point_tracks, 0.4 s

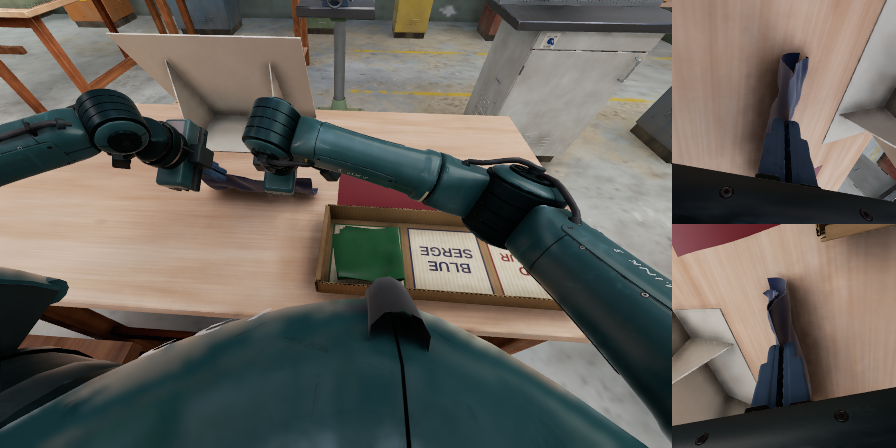R -98 -96 520, -10 9 99, -8 99 -10, 2. L -243 -104 526, 18 12 98, 8 -99 11, 2. Base. Head 10 52. Camera 442, 0 -62 -79
0: (280.3, 155.5, 0.401)
1: (287.5, 171.0, 0.521)
2: (286.4, 181.6, 0.519)
10: (170.7, 149.9, 0.409)
11: (218.6, 167.9, 0.528)
12: (217.2, 178.3, 0.525)
base: (0.000, 0.000, 0.000)
head: (0.175, 0.907)

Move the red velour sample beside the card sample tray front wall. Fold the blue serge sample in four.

0: (277.4, 187.8, 0.402)
1: (285.4, 195.6, 0.522)
2: (284.2, 207.0, 0.519)
10: (168.3, 180.9, 0.410)
11: (216.9, 191.7, 0.528)
12: (215.4, 202.8, 0.525)
head: (0.173, 0.907)
